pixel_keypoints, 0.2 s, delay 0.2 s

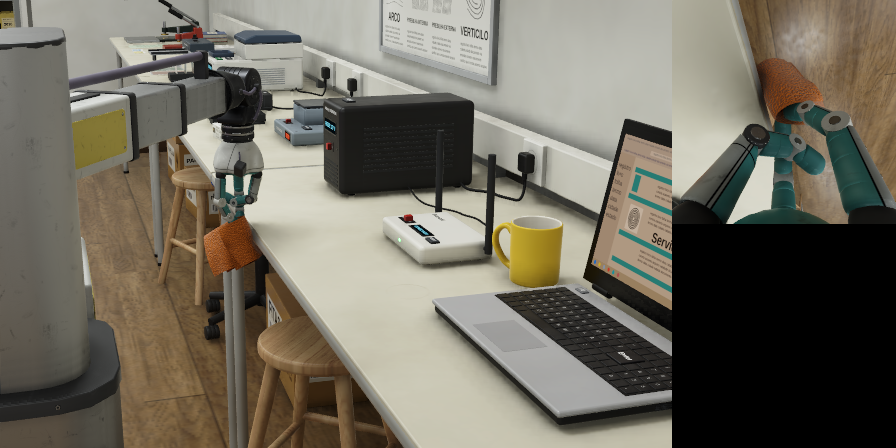R -179 -9 1833, 0 96 27, -92 -11 37, 14, tips 0 28 100, 9 3 146, -7 3 146. Camera 510, 0 -96 -27

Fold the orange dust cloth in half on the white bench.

R414396503420490505411489502t500500499i495499498m504499498
